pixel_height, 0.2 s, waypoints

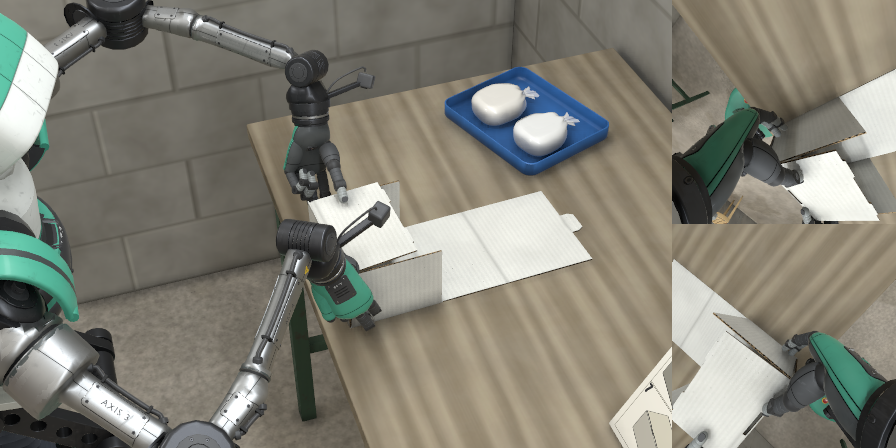R -38 1172 1200, -3 58 81, 45 73 -51, 88, tips 16 -5 124, 24 98 125, 7 98 125, -10 40 66, -21 39 60. L -66 1163 1366, 27 51 -82, 33 -85 -42, 69, tips 17 -4 126, 24 -91 126, 6 -86 125, -9 -40 64, -21 -40 57. Base. Camera 1253, -4 66 75, 100 5 0

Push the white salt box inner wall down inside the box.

R352284074498500500486t497520502i500499500m500500500r500500500l500500499 L333203093500500500502t499502500i500500500m500500500r500500500l500500500 B500500500
